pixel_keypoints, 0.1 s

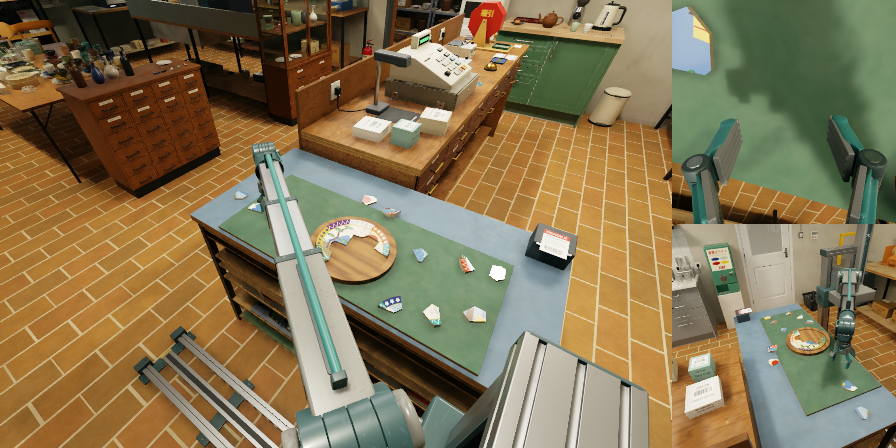R -226 -55 1132, 0 73 68, 99 10 -11, 71. Base. Camera 1601, 0 -74 -68

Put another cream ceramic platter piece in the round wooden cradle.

R420423538415458540436466530 B500500500
